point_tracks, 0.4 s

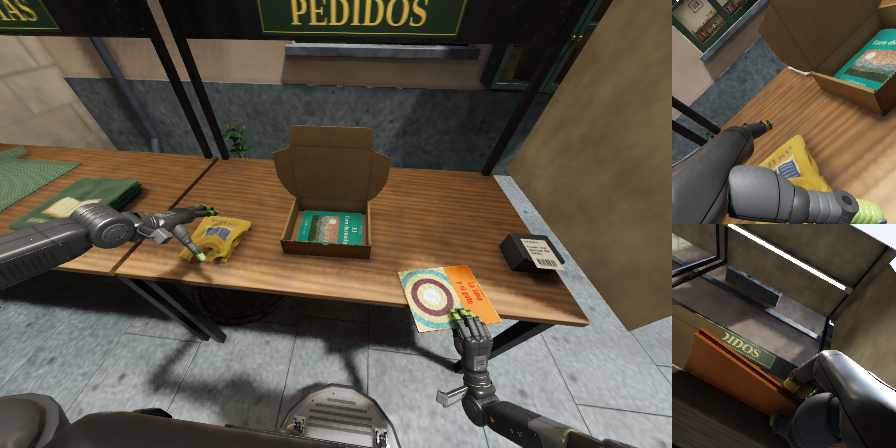R 336 260 641, -11 -69 72, -1 -72 -69, 4, tips 15 39 124, 21 58 125, 4 58 125, -12 58 122, -28 57 110. L -392 40 640, 4 59 80, -28 78 -56, 96, tips 80 10 105, 25 -136 106, 4 -143 111, -22 -144 99, -36 -119 90. Base. Camera 1464, 0 -70 -72
0: (476.1, 361.1, 0.555)
1: (450.9, 315.6, 0.649)
2: (453.8, 311.9, 0.633)
3: (0.015, 0.039, 0.124)
4: (0.021, 0.058, 0.125)
5: (0.004, 0.058, 0.125)
6: (-0.012, 0.058, 0.122)
7: (-0.028, 0.057, 0.110)
10: (171.3, 210.3, 0.543)
11: (184.5, 254.6, 0.607)
12: (209.9, 221.4, 0.672)
13: (0.080, 0.010, 0.105)
14: (0.025, -0.136, 0.106)
15: (0.004, -0.143, 0.111)
16: (-0.022, -0.144, 0.099)
17: (-0.036, -0.119, 0.090)
base: (0.000, 0.000, 0.000)

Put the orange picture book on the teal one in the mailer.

0: (478.3, 359.9, 0.547)
1: (452.1, 314.7, 0.643)
2: (454.5, 311.3, 0.630)
3: (0.018, 0.069, 0.110)
4: (0.020, 0.042, 0.119)
5: (0.005, 0.050, 0.122)
6: (-0.012, 0.054, 0.120)
7: (-0.027, 0.054, 0.109)
10: (171.4, 210.3, 0.543)
11: (184.5, 254.5, 0.607)
12: (209.9, 221.5, 0.672)
14: (0.025, -0.137, 0.104)
16: (-0.022, -0.145, 0.097)
